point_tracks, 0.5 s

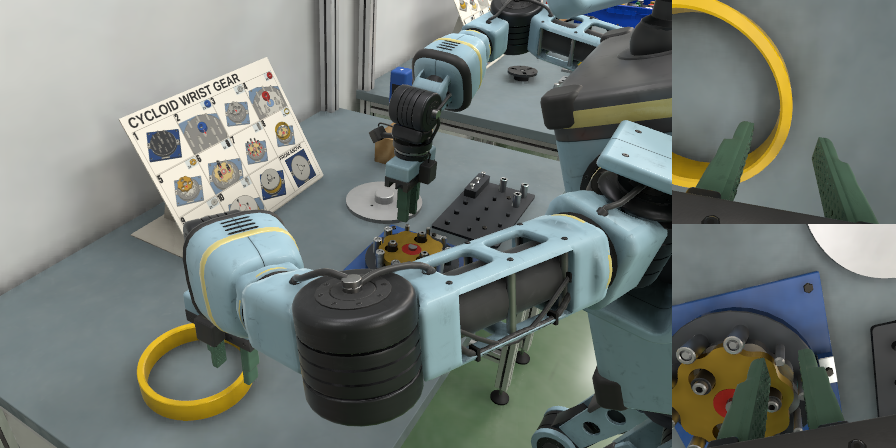R 136 -25 1150, 0 84 54, 54 -46 70, 24. L -141 197 841, 0 84 55, 84 30 -46, 47. Base. Camera 688, 0 -84 -54
0: (410.7, 153.4, 1.085)
1: (400.9, 215.2, 1.135)
2: (411.5, 205.1, 1.166)
10: (224.9, 298.0, 0.775)
11: (252.2, 374.2, 0.825)
12: (215.5, 354.7, 0.856)
base: (0.000, 0.000, 0.000)

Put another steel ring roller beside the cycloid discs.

0: (456.1, 141.6, 1.127)
1: (445.0, 201.8, 1.177)
2: (454.1, 192.3, 1.208)
10: (225.0, 298.0, 0.775)
11: (252.3, 374.2, 0.825)
12: (215.7, 354.8, 0.856)
